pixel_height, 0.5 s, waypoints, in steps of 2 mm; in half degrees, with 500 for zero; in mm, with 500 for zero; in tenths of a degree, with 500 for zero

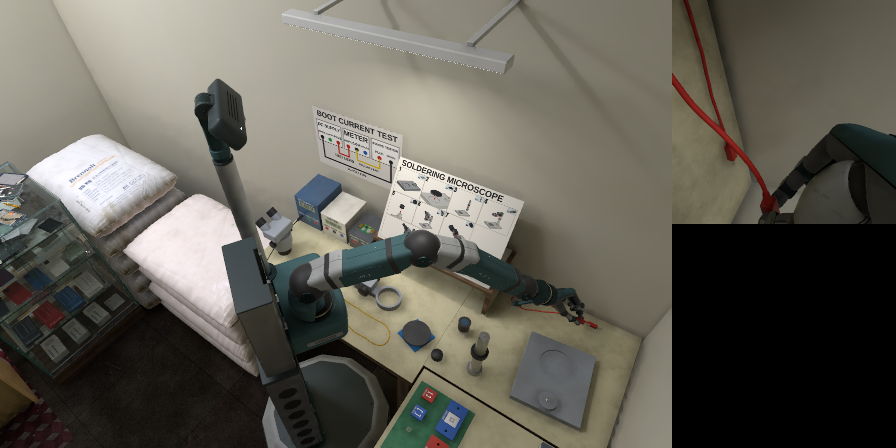R 629 1222 709, 54 64 -54, 72 -2 69, 1, tips 16 34 124, 16 57 125, 7 45 63. Base. Camera 2156, -7 72 69, 100 9 0

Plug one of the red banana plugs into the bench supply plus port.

R587292531497498496499t501509497i501491497m500500500 B500500500
